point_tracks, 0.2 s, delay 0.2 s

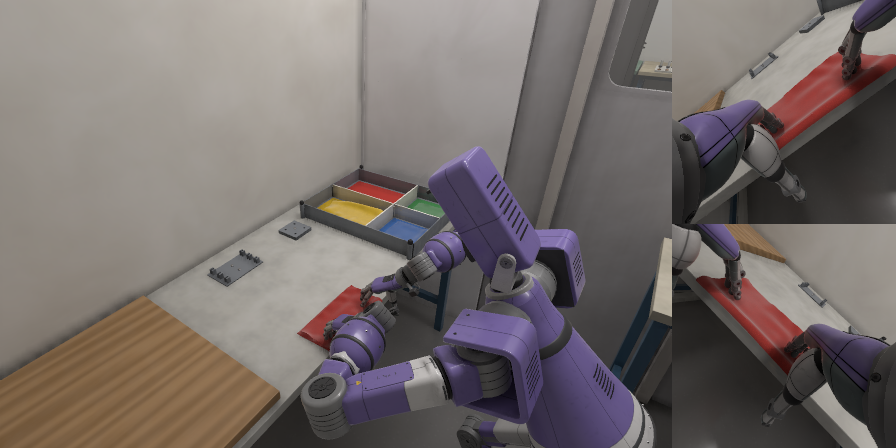R 143 274 1359, -5 84 55, -94 -23 26, 96, tips 15 -9 124, 21 103 125, 4 103 126, -13 104 122. L 33 353 1236, -4 82 57, 74 41 -53, 96, tips 15 9 124, 21 -104 125, 4 -103 126, -13 -104 122. Base. Camera 1760, -2 -85 -52
0: (382.9, 278.6, 1.294)
1: (396.0, 311.6, 1.344)
2: (361.8, 301.7, 1.374)
3: (0.015, -0.009, 0.124)
4: (0.021, 0.103, 0.125)
5: (0.004, 0.103, 0.126)
6: (-0.013, 0.104, 0.122)
10: (348.2, 313.4, 1.168)
11: (361.0, 352.6, 1.205)
12: (331.5, 330.9, 1.267)
13: (0.015, 0.009, 0.124)
14: (0.021, -0.104, 0.125)
15: (0.004, -0.103, 0.126)
16: (-0.013, -0.104, 0.122)
base: (0.000, 0.000, 0.000)

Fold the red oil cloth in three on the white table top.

0: (392.2, 283.8, 1.282)
1: (402.6, 316.9, 1.336)
2: (368.3, 305.3, 1.362)
3: (0.016, -0.009, 0.124)
5: (0.004, 0.103, 0.125)
10: (358.4, 320.6, 1.152)
11: (369.0, 359.3, 1.196)
12: (339.1, 335.6, 1.253)
14: (0.021, -0.103, 0.125)
15: (0.004, -0.101, 0.125)
